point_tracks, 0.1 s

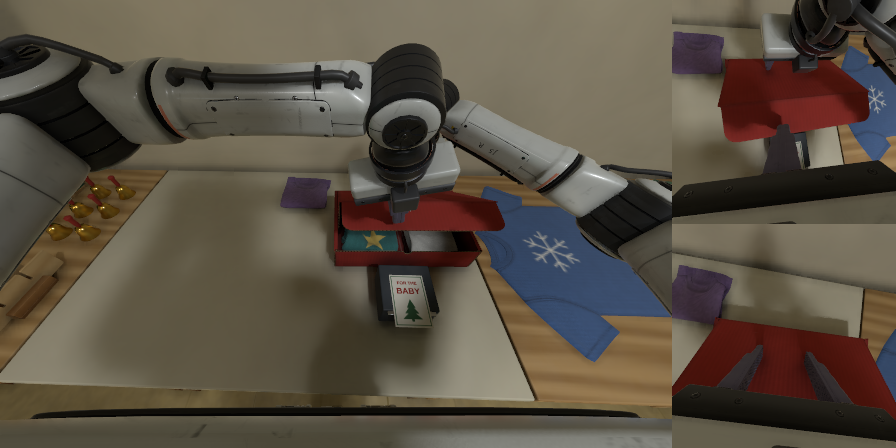R 163 -98 610, 1 38 93, 100 1 -1, 76. L 117 -17 425, 23 33 91, 97 -15 -20, 0. Base. Head 0 50. Camera 550, 0 -64 -77
0: (407.7, 158.5, 0.499)
1: (377.0, 186.8, 0.611)
2: (412.4, 186.9, 0.610)
10: (398.4, 182.7, 0.315)
11: (402.3, 213.4, 0.423)
12: (391.5, 215.0, 0.427)
base: (0.000, 0.000, 0.000)
head: (-0.002, 0.871)

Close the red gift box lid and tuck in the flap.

0: (407.7, 158.7, 0.500)
1: (377.0, 187.0, 0.611)
2: (412.4, 187.2, 0.610)
10: (412.8, 186.3, 0.323)
11: (413.0, 215.1, 0.431)
12: (402.3, 216.6, 0.435)
head: (-0.002, 0.870)
